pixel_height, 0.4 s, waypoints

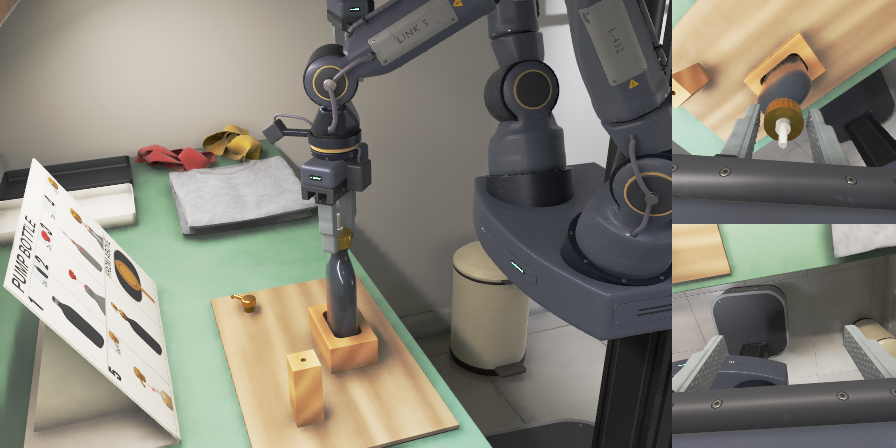R 12 287 1240, 0 100 0, -22 0 98, 110. L -12 436 875, 0 100 0, 45 0 89, 43. Base. Camera 633, -2 43 90, 100 4 0

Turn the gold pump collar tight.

R348066346500500500500 L338235196500500500495 B500500500
